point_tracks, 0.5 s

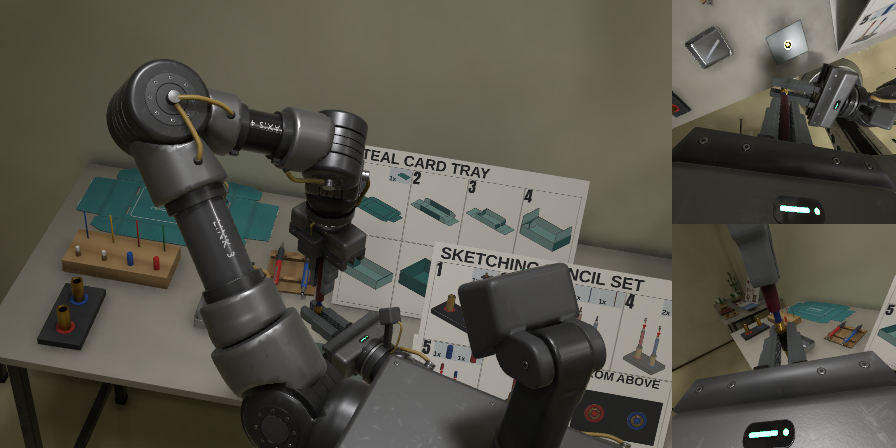R -37 137 1418, -72 -50 49, 69 -42 59, 10. L -21 86 1365, -9 76 64, 71 51 -50, 13. Base. Camera 1950, 9 -76 -65
0: (367.9, 354.1, 1.360)
1: (304.6, 315.1, 1.410)
2: (318.1, 306.1, 1.427)
10: (328.0, 219.7, 1.288)
11: (328.7, 286.4, 1.357)
12: (313.3, 274.5, 1.373)
base: (0.000, 0.000, 0.000)

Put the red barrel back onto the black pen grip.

0: (368.0, 354.0, 1.360)
1: (305.5, 314.6, 1.411)
2: (317.4, 306.6, 1.426)
10: (327.3, 225.6, 1.296)
11: (327.4, 291.2, 1.365)
12: (313.3, 280.2, 1.380)
